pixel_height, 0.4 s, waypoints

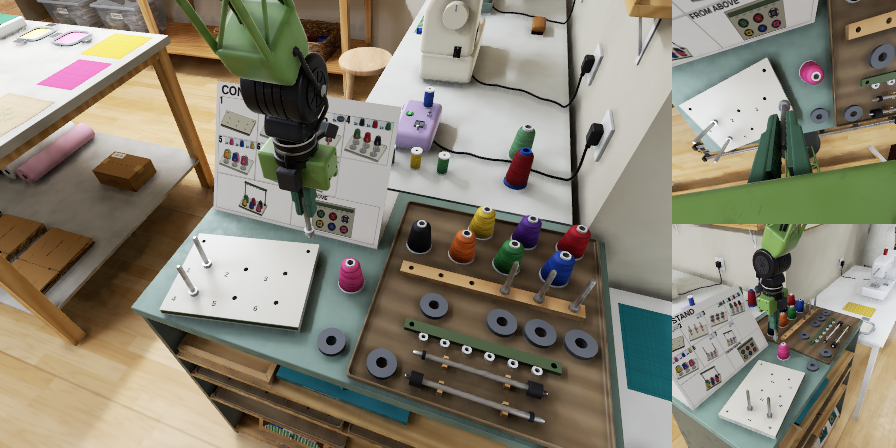R -79 493 487, 1 100 0, 94 -1 -35, 8. Camera 683, -4 73 68, 100 6 0

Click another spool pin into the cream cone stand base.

R233216177500500500492
